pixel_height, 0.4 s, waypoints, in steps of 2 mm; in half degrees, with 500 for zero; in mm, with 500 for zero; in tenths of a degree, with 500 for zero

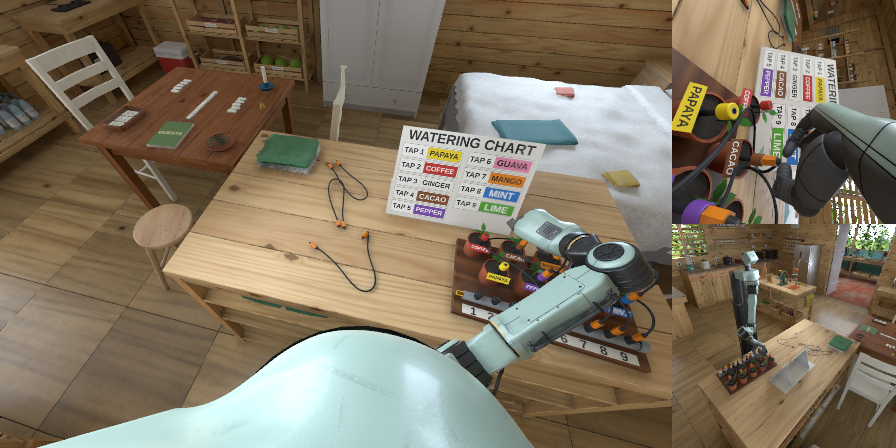R 525 598 418, 51 74 44, -61 -4 79, 2, tips 21 42 128, 24 72 130, 8 54 76, -13 52 68. Base. Camera 1575, 0 79 61, 100 0 0

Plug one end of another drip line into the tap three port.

R532232503500500500509t501493501i500506501m500499513r500496511 B500500500
